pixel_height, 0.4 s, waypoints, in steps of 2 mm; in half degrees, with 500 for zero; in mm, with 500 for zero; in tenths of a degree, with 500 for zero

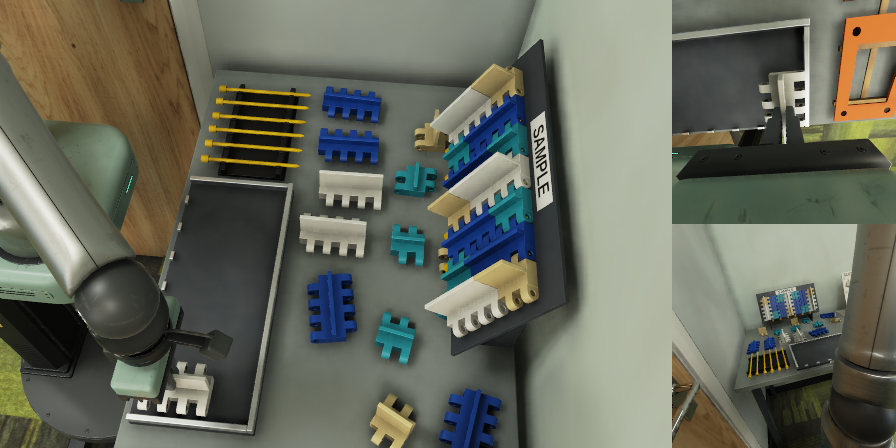R -206 798 282, 0 100 0, -10 0 -99, 5. Base. Camera 1695, 0 84 54, 100 0 0

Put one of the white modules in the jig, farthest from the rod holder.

R169379444500499500495
